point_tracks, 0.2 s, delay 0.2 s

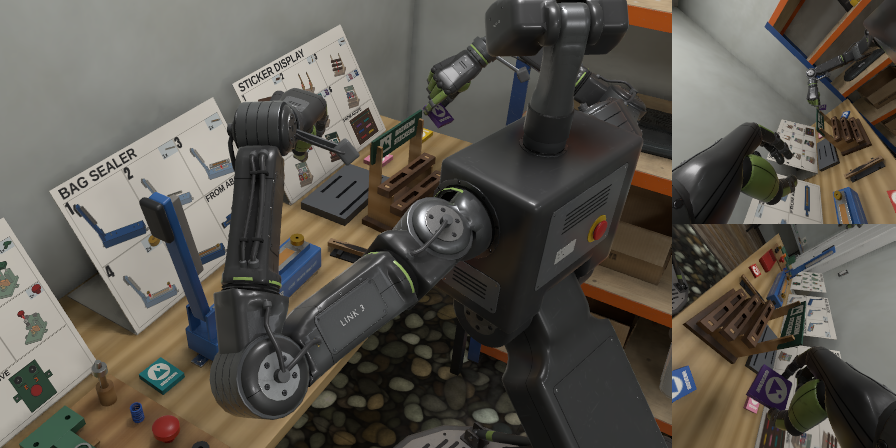R 230 -269 1628, -37 52 77, -72 36 -59, 29, tips 15 17 124, 15 76 125, 6 45 63, -10 43 56, -22 42 51. L -44 -121 1077, -3 41 91, -33 86 -39, 22, tips 15 -28 124, 24 -65 126, 6 -65 125, -10 -40 66, -21 -39 60. Base. Camera 946, 0 -80 -60
0: (461.8, 70.0, 1.536)
1: (441.8, 103.1, 1.643)
2: (428.4, 108.7, 1.614)
3: (0.015, 0.017, 0.124)
4: (0.015, 0.076, 0.125)
5: (0.006, 0.045, 0.063)
6: (-0.010, 0.043, 0.056)
7: (-0.022, 0.042, 0.051)
10: (305.5, 98.8, 0.968)
11: (301.5, 155.0, 1.069)
12: (311.1, 132.5, 1.085)
13: (0.015, -0.028, 0.124)
14: (0.024, -0.065, 0.126)
15: (0.006, -0.065, 0.125)
16: (-0.010, -0.040, 0.066)
17: (-0.021, -0.039, 0.060)
base: (0.000, 0.000, 0.000)

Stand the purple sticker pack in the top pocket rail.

0: (461.1, 70.2, 1.537)
1: (439.1, 104.1, 1.639)
2: (429.8, 107.9, 1.619)
3: (0.016, 0.034, 0.121)
4: (0.017, 0.059, 0.122)
6: (-0.011, 0.043, 0.056)
7: (-0.021, 0.041, 0.052)
10: (304.4, 98.7, 0.969)
11: (300.6, 154.9, 1.070)
12: (310.2, 132.4, 1.087)
13: (0.015, -0.028, 0.125)
14: (0.024, -0.066, 0.126)
17: (-0.022, -0.039, 0.059)
base: (-0.045, -0.010, -0.004)
